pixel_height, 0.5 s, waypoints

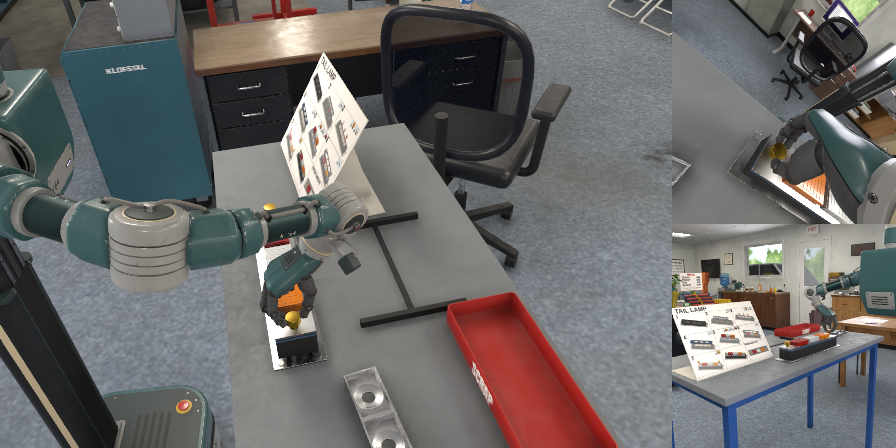R -116 733 673, 0 100 0, -95 0 -30, 23, tips 17 28 124, 24 67 125, 6 65 125, -10 43 56, -22 42 51. Base. Camera 828, -3 62 79, 100 5 0

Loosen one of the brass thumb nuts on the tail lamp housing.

R291315095501632499516t499492500i500507500m500508500r500498505l500498505 B500500500
